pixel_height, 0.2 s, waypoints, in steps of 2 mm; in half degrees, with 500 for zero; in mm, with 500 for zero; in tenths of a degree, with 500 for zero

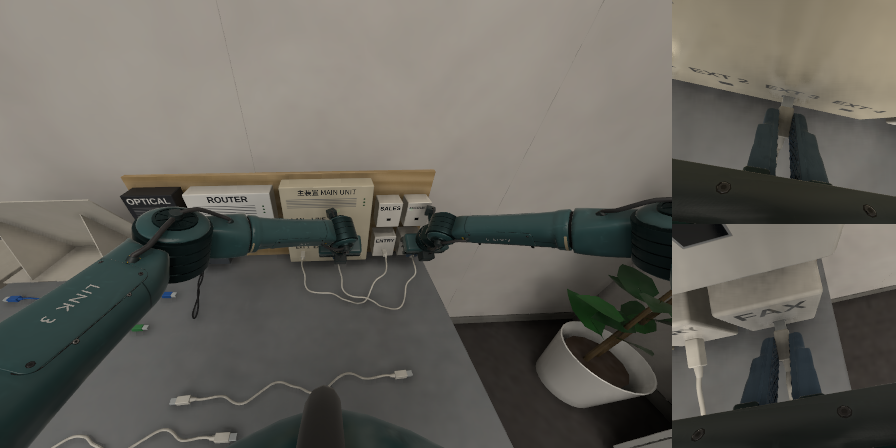R 237 489 508, -2 86 52, 100 0 5, 12. L 7 489 497, -3 85 52, 100 0 5, 12. Base. Camera 1334, 0 60 80, 100 0 0

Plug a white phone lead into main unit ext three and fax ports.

R410251422500500500488 L337253421500500500488 B500500500
